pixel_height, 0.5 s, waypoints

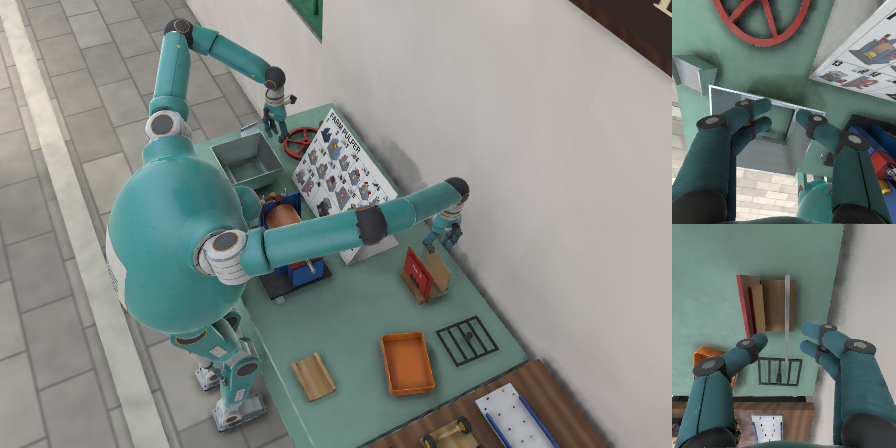R 352 1400 1075, -1 100 0, 86 0 50, 36, tips 0 -27 146, 12 26 147, -12 26 147. L -143 1412 1531, 0 100 0, 62 0 -78, 26, tips 0 22 145, 12 -21 146, -12 -22 147. Base. Camera 1581, 3 77 63, 100 -4 0

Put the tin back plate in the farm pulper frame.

R440247164500505500501t500500500i500500500m500500500 L276135169500500500501t500501501i500500500m500499500 B500500500
